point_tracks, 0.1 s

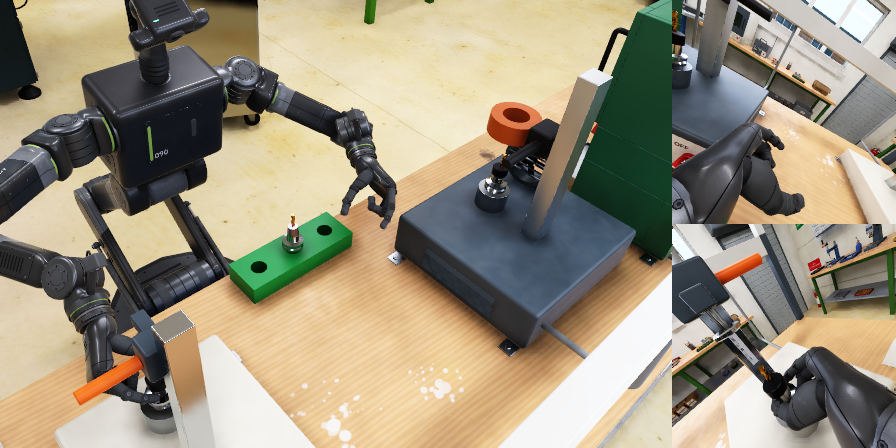R -269 243 898, 85 49 17, -24 67 -71, 13, tips 15 28 124, 15 66 125, 7 45 63, -10 43 56, -22 42 51. L 59 -16 1216, -39 85 -35, -92 -32 24, 47, tips 15 -4 124, 15 -90 126, 6 -43 74, -10 -41 66, -21 -39 60. Camera 962, 6 -73 -68
0: (82.5, 348.2, 0.877)
1: (161.2, 375.2, 0.909)
2: (151.2, 393.9, 0.886)
3: (0.015, 0.028, 0.124)
4: (0.015, 0.066, 0.125)
5: (0.007, 0.045, 0.063)
6: (-0.010, 0.043, 0.056)
7: (-0.022, 0.042, 0.051)
10: (385.0, 167.1, 1.258)
11: (348.9, 210.1, 1.224)
12: (379.3, 220.4, 1.208)
13: (0.015, -0.004, 0.124)
14: (0.015, -0.090, 0.126)
15: (0.006, -0.043, 0.074)
16: (-0.010, -0.041, 0.066)
17: (-0.021, -0.039, 0.060)

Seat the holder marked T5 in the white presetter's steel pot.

0: (83.2, 350.3, 0.881)
1: (159.6, 380.6, 0.909)
2: (153.5, 392.2, 0.895)
3: (0.021, 0.068, 0.105)
4: (0.023, 0.027, 0.105)
5: (0.007, 0.044, 0.063)
7: (-0.021, 0.041, 0.052)
10: (385.0, 167.0, 1.258)
11: (348.8, 210.0, 1.224)
12: (379.2, 220.3, 1.208)
15: (0.006, -0.043, 0.073)
